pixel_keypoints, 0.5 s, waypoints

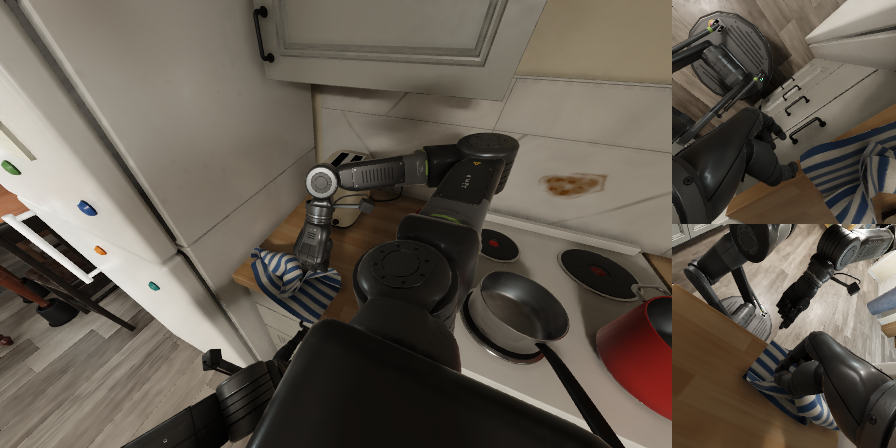R -30 108 566, 13 59 79, -40 76 -51, 0, tips 15 39 125, 20 52 126, 7 45 63, -10 43 56, -22 42 51. L -80 279 529, 38 -29 88, 15 -92 -37, 25, tips 15 -20 124, 15 -75 126, 6 -43 75, -10 -40 67, -21 -39 60. Camera 562, 0 -74 -67

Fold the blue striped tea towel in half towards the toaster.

R500491569507527559504536560t502517494i499483493m500500500r500500500l500500500 L434746500467662497465687502t500500500i500500500m500500500r500500500l500500499
